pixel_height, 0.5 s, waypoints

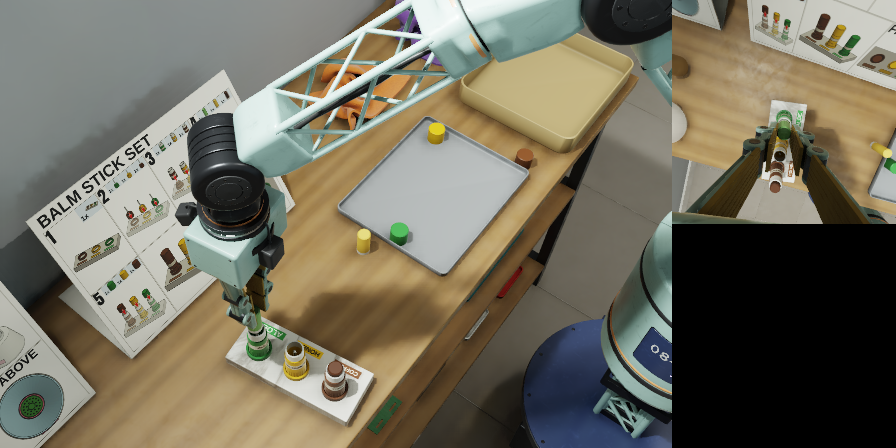R -121 1022 583, 1 100 1, 49 -1 87, 22. Camera 1194, 0 81 58, 100 -1 0

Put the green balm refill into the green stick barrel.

R251305170499500501478
